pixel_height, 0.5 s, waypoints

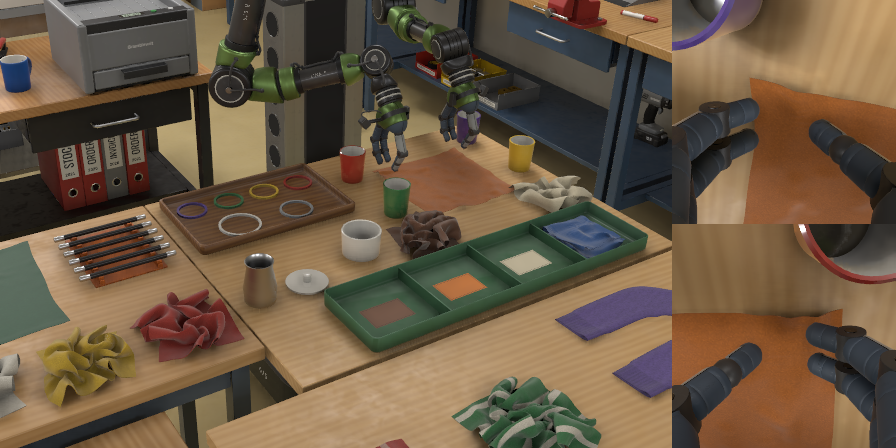R 142 956 1942, 0 100 1, -52 -1 85, 30, tips 0 -24 146, 12 23 146, -12 23 146. L 321 957 2075, -4 100 3, 58 5 -81, 34, tips 0 26 145, 12 -25 147, -12 -25 146. Base. Camera 1003, 1 50 86, 100 -1 0

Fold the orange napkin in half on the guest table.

R402174037500500500501t500500500i500501500m500501500 L475154037498504496501t500500500i500500500m500500500 B500500500
